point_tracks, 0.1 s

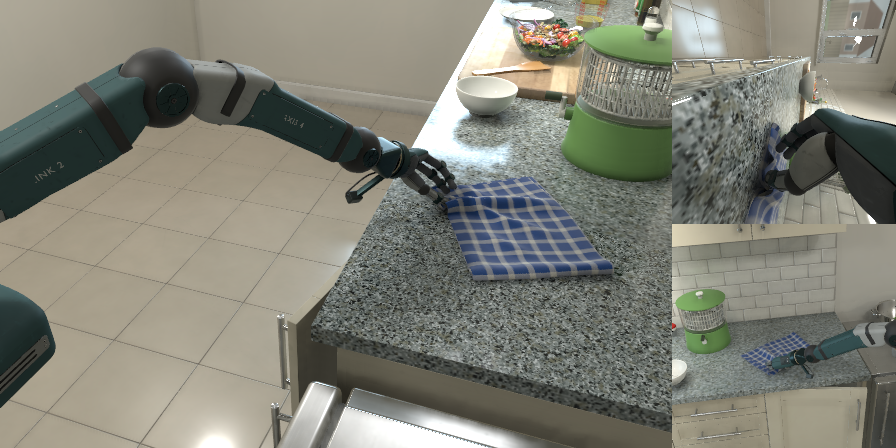R 205 -58 1168, 74 61 28, 23 -62 75, 29, tips 15 25 124, 21 69 126, 4 69 125. Camera 1523, 1 -84 -55
0: (398.6, 151.3, 1.134)
1: (442.5, 199.9, 1.150)
2: (445.1, 184.9, 1.186)
3: (0.015, 0.025, 0.124)
4: (0.021, 0.069, 0.126)
5: (0.004, 0.069, 0.125)

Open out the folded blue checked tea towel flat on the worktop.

0: (398.3, 153.5, 1.137)
1: (442.1, 201.9, 1.152)
2: (444.7, 187.0, 1.188)
4: (0.021, 0.068, 0.126)
5: (0.004, 0.068, 0.125)
